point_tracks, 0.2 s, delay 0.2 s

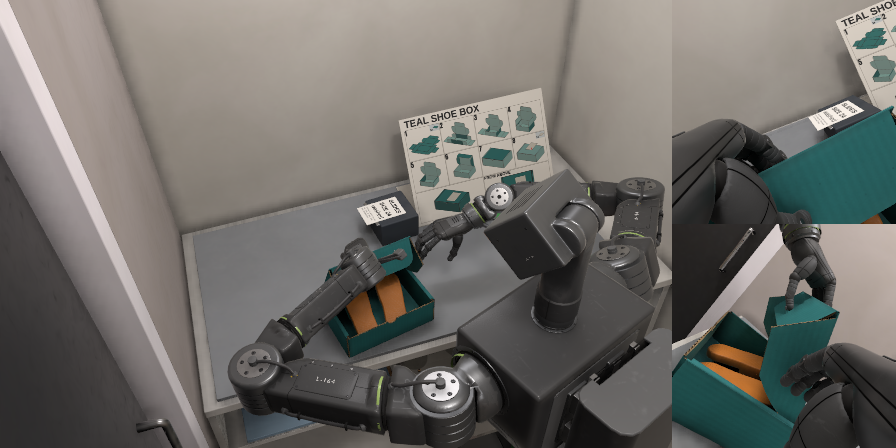R 241 77 1491, -31 78 54, -91 -9 -40, 69, tips 13 -2 105, 18 80 106, 3 80 106, -11 81 102, -23 79 90. L 79 86 1401, 33 43 84, 44 72 -54, 31, tips 13 -20 104, 18 -62 105, 4 -64 105, -11 -66 102, -23 -66 91. Base. Camera 1203, -9 -74 -67
0: (456.1, 215.6, 1.426)
1: (450.9, 256.3, 1.509)
2: (419.3, 253.8, 1.473)
3: (0.013, -0.002, 0.105)
4: (0.018, 0.080, 0.106)
5: (0.003, 0.080, 0.106)
6: (-0.011, 0.081, 0.102)
7: (-0.023, 0.079, 0.090)
10: (353.8, 239.7, 1.300)
11: (375.2, 269.9, 1.388)
12: (364.8, 252.9, 1.415)
13: (0.013, -0.020, 0.104)
14: (0.018, -0.062, 0.105)
15: (0.004, -0.064, 0.105)
16: (-0.011, -0.066, 0.102)
17: (-0.023, -0.066, 0.091)
base: (0.000, 0.000, 0.000)

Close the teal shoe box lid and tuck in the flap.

0: (455.2, 221.9, 1.411)
1: (447.1, 262.5, 1.494)
2: (415.3, 257.9, 1.457)
3: (0.013, -0.003, 0.105)
5: (0.004, 0.081, 0.106)
6: (-0.011, 0.082, 0.102)
7: (-0.023, 0.082, 0.089)
10: (353.6, 240.3, 1.302)
11: (375.3, 270.6, 1.389)
12: (364.6, 253.2, 1.417)
13: (0.012, -0.018, 0.104)
14: (0.018, -0.061, 0.105)
15: (0.004, -0.063, 0.105)
16: (-0.011, -0.065, 0.102)
17: (-0.023, -0.067, 0.092)
